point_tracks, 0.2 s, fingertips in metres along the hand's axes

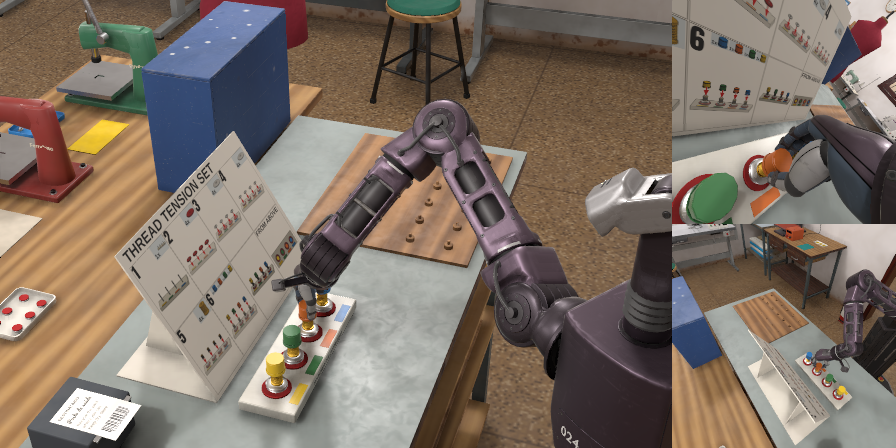R -48 144 1642, 2 83 56, -26 -54 80, 21, tips 12 22 104, 20 56 105, 5 55 105, -9 36 47, -18 35 43. Base. Camera 1127, -2 -82 -57
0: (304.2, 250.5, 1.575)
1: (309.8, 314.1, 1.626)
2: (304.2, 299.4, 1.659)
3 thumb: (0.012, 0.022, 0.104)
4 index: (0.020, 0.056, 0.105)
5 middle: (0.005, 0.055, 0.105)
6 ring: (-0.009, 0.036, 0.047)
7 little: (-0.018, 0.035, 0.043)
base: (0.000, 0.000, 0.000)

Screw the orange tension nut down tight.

0: (303.0, 250.4, 1.574)
1: (307.3, 311.5, 1.631)
2: (303.6, 302.0, 1.652)
3 thumb: (0.014, 0.030, 0.102)
4 index: (0.019, 0.052, 0.104)
5 middle: (0.005, 0.052, 0.104)
7 little: (-0.018, 0.034, 0.043)
